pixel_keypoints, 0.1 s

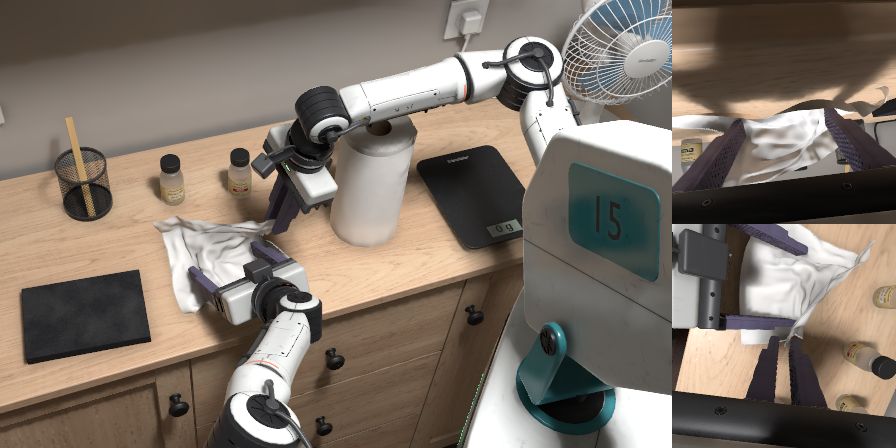R -93 -5 1345, -29 55 79, -50 -79 36, 14. L -178 63 1383, -49 -27 83, -85 35 -39, 100. Camera 1962, 9 -65 -76

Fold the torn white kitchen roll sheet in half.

R449431503438511503429487503 L421592500357576501423536500
